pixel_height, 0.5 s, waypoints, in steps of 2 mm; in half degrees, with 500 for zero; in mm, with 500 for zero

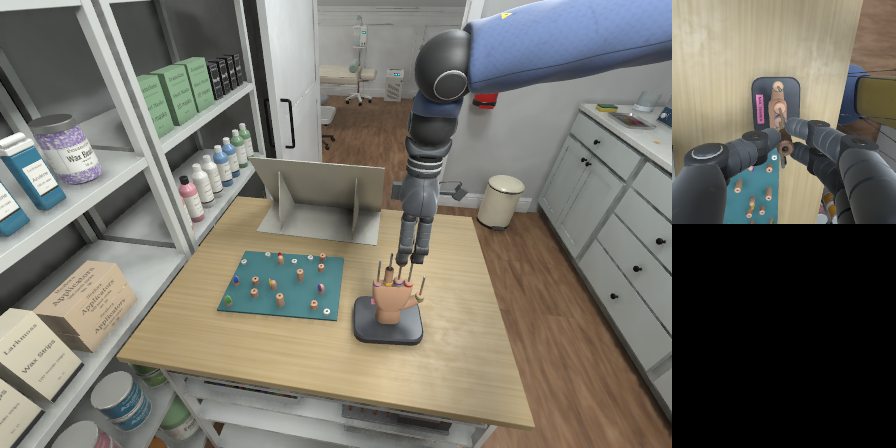R 149 444 477, -3 100 -10, -13 -10 -99, 6, tips 0 -15 176, 15 11 176, -15 17 178. Camera 1569, 0 61 79, 100 0 0

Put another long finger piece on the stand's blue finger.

R404266540500500500494t500505498i500497499m500490497
